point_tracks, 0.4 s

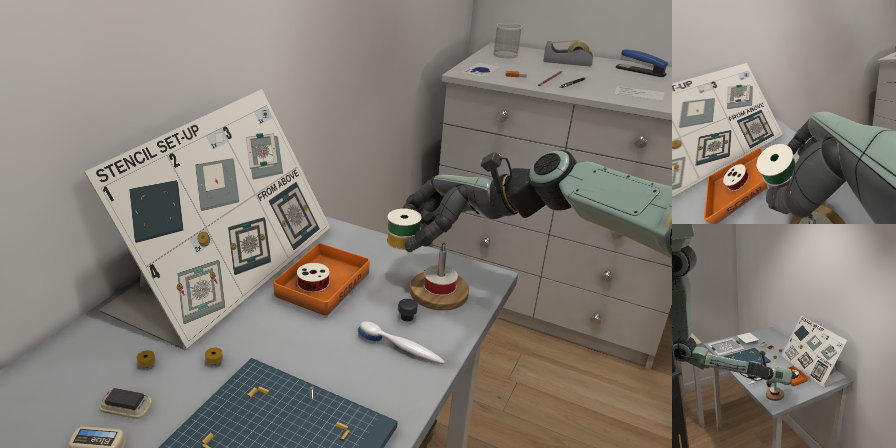R 121 13 1087, -74 65 19, -22 -49 84, 30, tips 19 22 148, 19 90 150, 8 52 77, -13 50 69. Camera 658, 0 -86 -50
0: (461.5, 183.6, 1.065)
1: (411.0, 238.0, 1.066)
2: (401.9, 223.2, 1.109)
3: (0.019, 0.022, 0.148)
4: (0.019, 0.090, 0.150)
5: (0.008, 0.052, 0.077)
6: (-0.013, 0.050, 0.069)

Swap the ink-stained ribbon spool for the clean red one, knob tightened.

0: (500.7, 174.7, 1.026)
1: (448.1, 229.9, 1.029)
2: (439.1, 219.4, 1.058)
3: (0.021, 0.045, 0.144)
4: (0.022, 0.068, 0.146)
5: (0.008, 0.054, 0.076)
6: (-0.013, 0.052, 0.067)
